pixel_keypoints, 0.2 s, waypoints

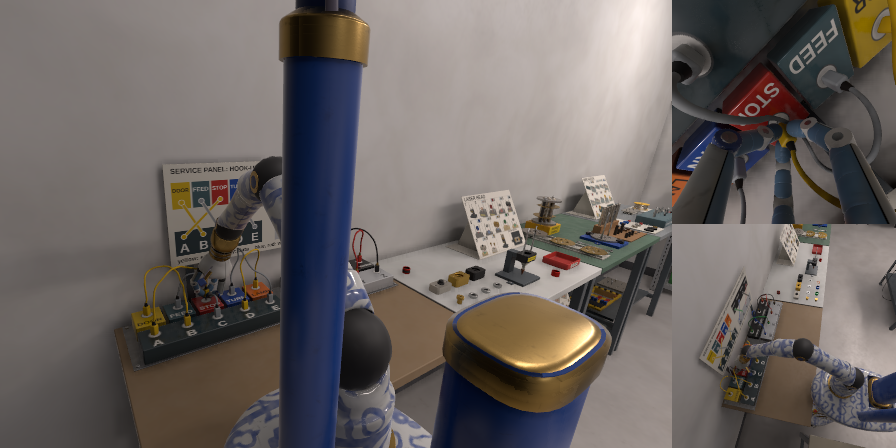R -386 202 1068, -41 78 47, -71 -60 37, 10, tips 0 -11 144, 13 4 145, -13 6 146. Base. Camera 611, 6 -95 -30

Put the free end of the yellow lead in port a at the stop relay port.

R381559502373606504369599500t500507496i486494492m514494492 B500500500
